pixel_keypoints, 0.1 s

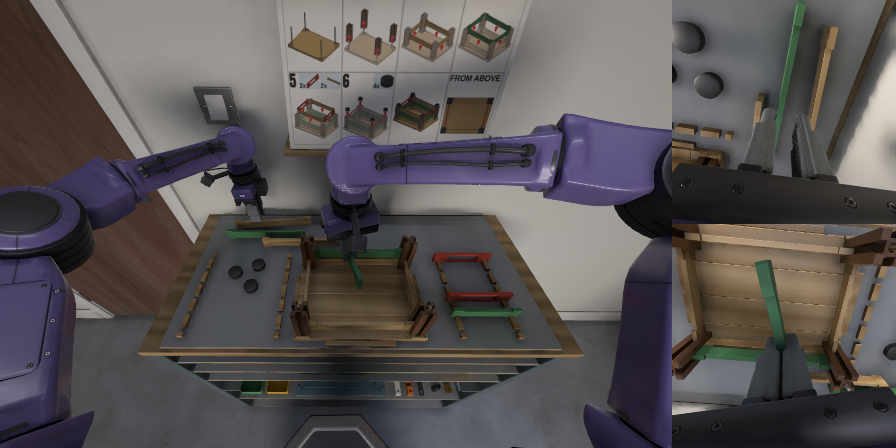R 26 58 507, 1 69 72, -96 20 -18, 7. L -223 -28 689, 0 69 73, 1 -73 69, 20. Base. Camera 591, 0 -69 -72

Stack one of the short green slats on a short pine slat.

R481482491489544491479545497 L410432500423477500419491500 B500500500
